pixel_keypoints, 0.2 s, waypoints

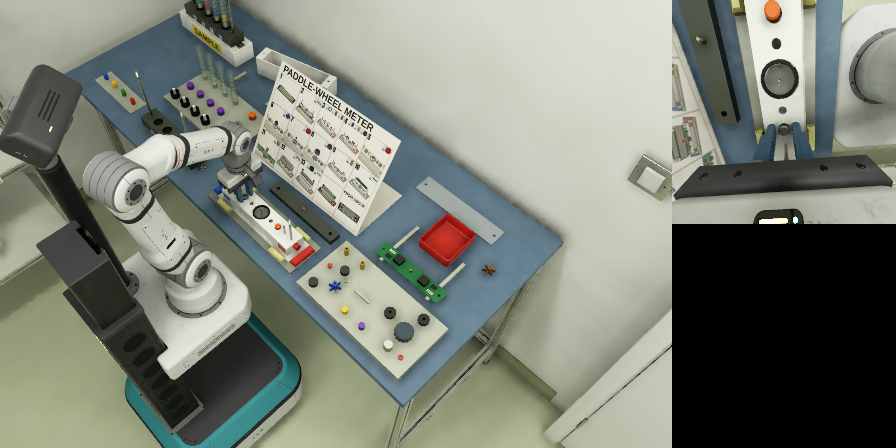R -248 -80 1643, 0 56 83, -72 58 -39, 23. Base. Camera 1356, 0 -56 -83

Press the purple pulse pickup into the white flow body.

R403407493415443494400458492 B500500500
